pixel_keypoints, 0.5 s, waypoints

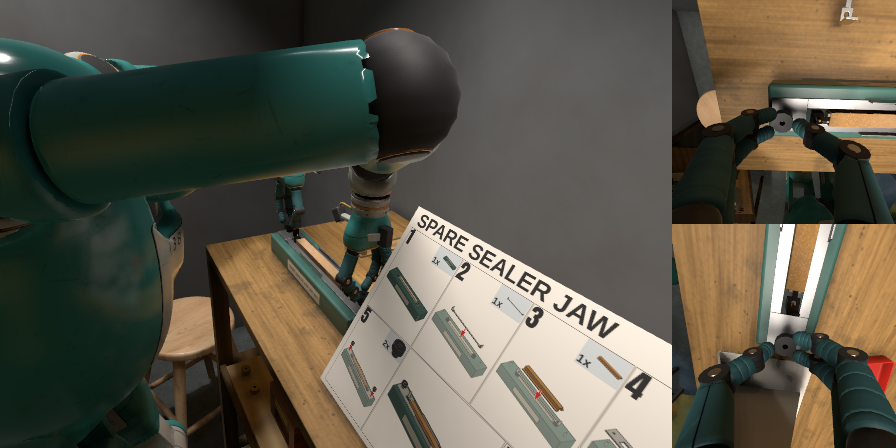R 46 112 707, -4 91 42, 74 -26 62, 19, tips 0 -19 145, 12 18 146, -12 17 146. L -105 -11 953, -5 90 43, 47 40 -79, 18, tips 0 18 144, 12 -16 146, -12 -18 146. Base. Camera 486, 5 -91 -42

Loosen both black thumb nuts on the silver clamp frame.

R531503504513592532538603475t500496500i500504500m500505500 L453418501446496500460489502t500504501i500494500m500496500 B500500500
